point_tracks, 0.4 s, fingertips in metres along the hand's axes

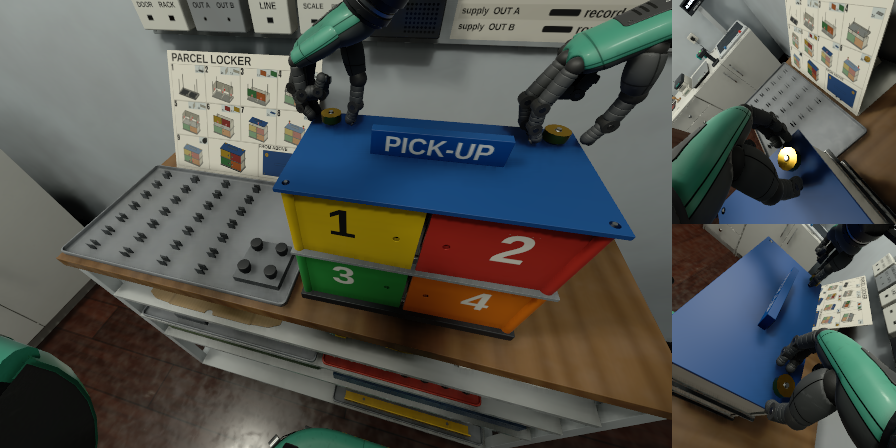R 279 -113 343, 5 67 74, -96 -17 21, 44, tips 15 17 124, 24 76 125, 6 76 125, -10 40 66, -22 39 59. L -7 -163 405, 4 68 73, 90 28 -32, 44, tips 14 -17 124, 24 -76 125, 7 -77 125, -10 -40 66, -21 -39 60. Base. Head 15 40. Camera 479, -4 -67 -74
0: (635.3, 10.7, 0.254)
1: (591.8, 133.5, 0.337)
2: (533.0, 128.4, 0.350)
3 thumb: (0.015, 0.017, 0.124)
4 index: (0.024, 0.076, 0.125)
5 middle: (0.006, 0.076, 0.125)
6 ring: (-0.010, 0.040, 0.066)
7 little: (-0.022, 0.039, 0.059)
10: (324.3, 7.9, 0.317)
11: (350.7, 114.3, 0.395)
12: (310.7, 107.4, 0.415)
13 thumb: (0.014, -0.017, 0.124)
14 index: (0.024, -0.076, 0.125)
15 middle: (0.007, -0.077, 0.125)
16 ring: (-0.010, -0.040, 0.066)
17 little: (-0.021, -0.039, 0.060)
base: (0.000, 0.000, 0.000)
head: (0.269, 0.698)

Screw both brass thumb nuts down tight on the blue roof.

0: (632.2, 11.2, 0.256)
1: (584.4, 128.9, 0.345)
2: (535.0, 133.8, 0.342)
4 index: (0.024, 0.077, 0.125)
7 little: (-0.021, 0.039, 0.059)
10: (325.5, 8.7, 0.319)
11: (352.3, 111.0, 0.404)
12: (308.2, 111.1, 0.408)
13 thumb: (0.015, -0.017, 0.124)
14 index: (0.023, -0.077, 0.126)
15 middle: (0.006, -0.077, 0.125)
